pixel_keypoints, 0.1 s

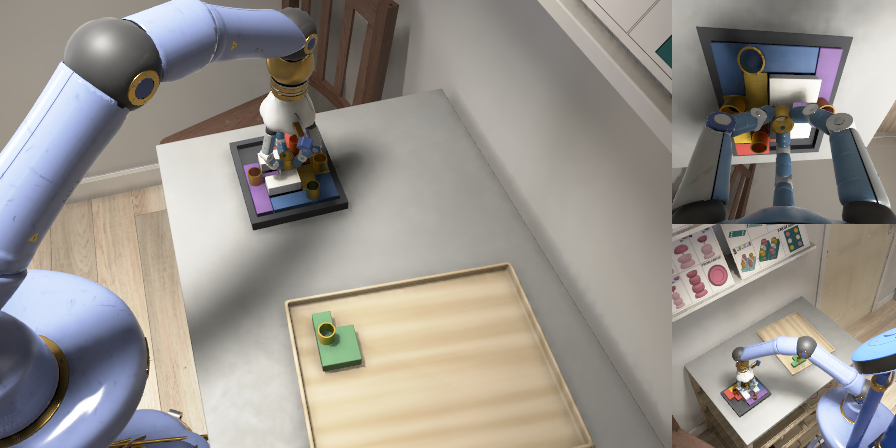R -89 -116 1094, -10 64 76, -98 -20 4, 19, tips 0 -20 145, 14 7 144, -15 7 144. Base. Camera 864, 1 -61 -79

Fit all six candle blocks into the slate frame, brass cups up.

R451322500456403501442399500t500514494i488489492m512490492
